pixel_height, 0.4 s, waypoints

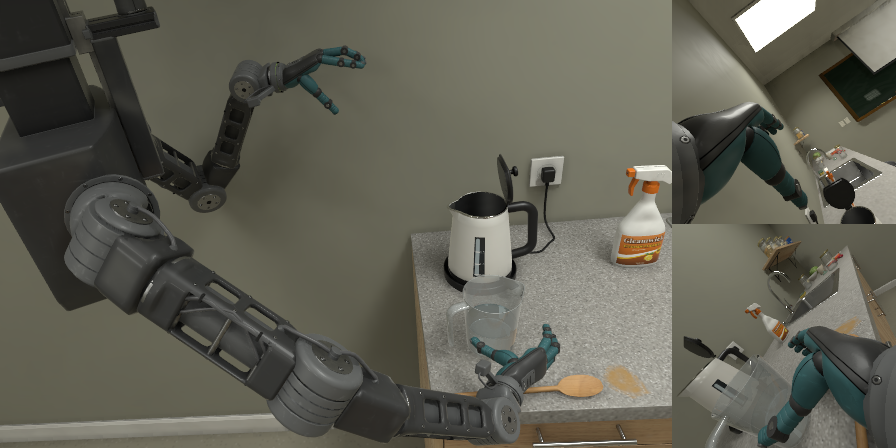R 243 784 727, -7 18 98, 100 0 8, 96, tips 15 -24 116, 21 118 117, 4 118 118, -13 119 114. L -26 367 1081, 81 57 -11, -57 82 8, 96, tips 15 12 123, 21 -106 124, 4 -106 125, -13 -107 122. Base. Camera 890, -7 55 83, 99 13 0

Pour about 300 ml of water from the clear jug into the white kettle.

R509335098500499500500t500500500i500500500m500500500 L345086523500500500500 B500500500
